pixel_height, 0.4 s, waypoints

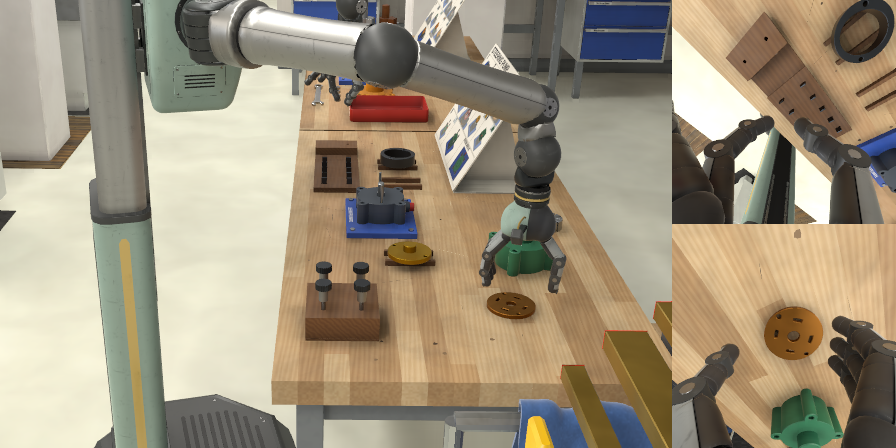R 337 735 1410, -2 100 0, -94 -2 34, 95, tips 0 -57 145, 23 56 147, 0 56 147, -23 56 147. L 24 624 2159, -8 100 6, 70 10 -71, 20, tips 0 20 145, 23 -102 129, 0 -18 147, -23 -102 129. Base. Camera 806, 1 41 91, 100 -1 0

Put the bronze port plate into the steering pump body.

R514276061500500500501t500499499i500501500m500501500r500501500 L342096181500500500501t500499500i500500500m500499500r500500500 B500500500
